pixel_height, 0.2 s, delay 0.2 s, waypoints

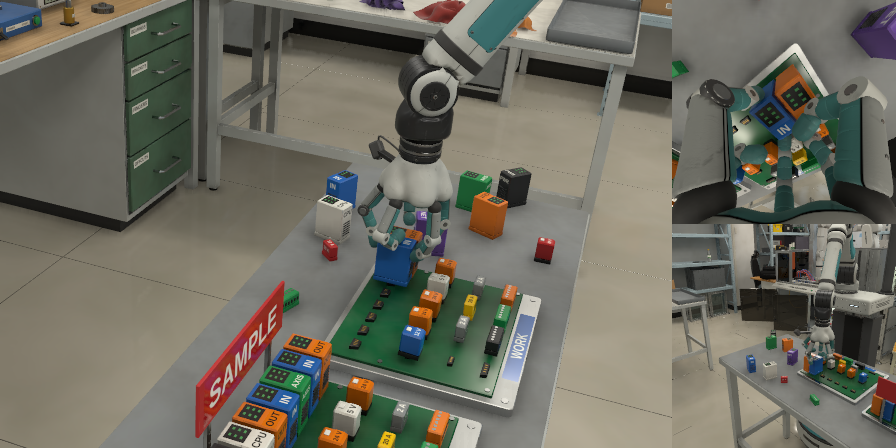R 156 612 1136, 1 100 3, 93 0 -36, 41, tips 0 -49 146, 26 -9 109, 11 15 147, -10 15 146, -25 -8 108. Base. Camera 685, 4 46 89, 100 -8 0

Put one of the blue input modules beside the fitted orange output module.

R406248070499500501485t500505499i500500500m499498500r501495498l500500501 B500500500
